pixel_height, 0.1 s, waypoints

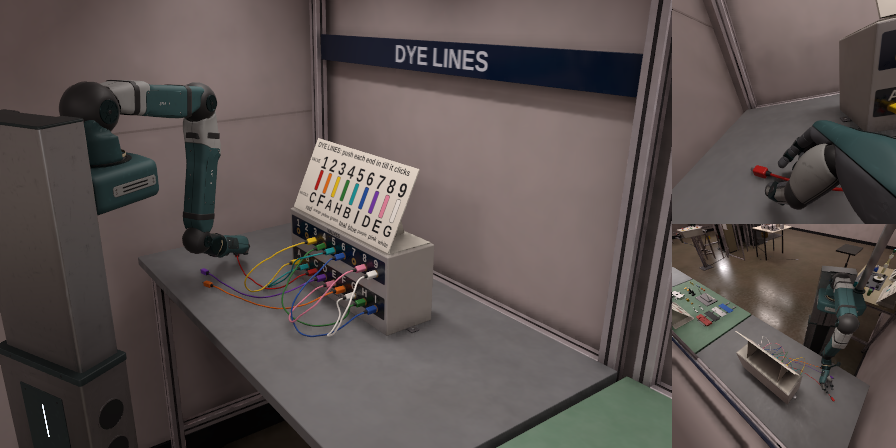R -317 702 1734, -24 61 75, 96 1 29, 13, tips 15 27 124, 15 66 125, 6 43 75. Base. Camera 737, 0 34 94, 100 1 0

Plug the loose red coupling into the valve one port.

R232251034500500500501t500500500i499501501m500500500 B500500500
